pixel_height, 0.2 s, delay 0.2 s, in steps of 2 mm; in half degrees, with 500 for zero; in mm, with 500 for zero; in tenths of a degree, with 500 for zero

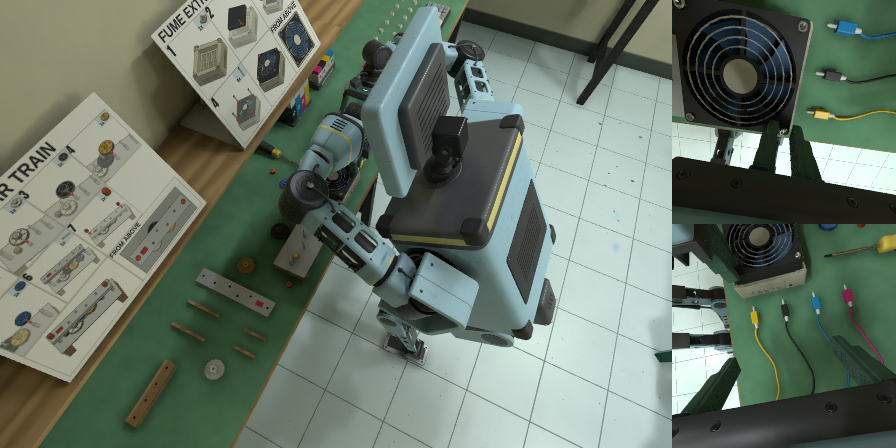R 74 987 918, -23 86 -45, -90 -1 44, 110. L 60 1013 759, 0 100 1, 49 0 87, 15. Base. Camera 1892, 0 88 48, 100 0 0

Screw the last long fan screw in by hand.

R358121452500500500500 L354165440500402500500 B500500500
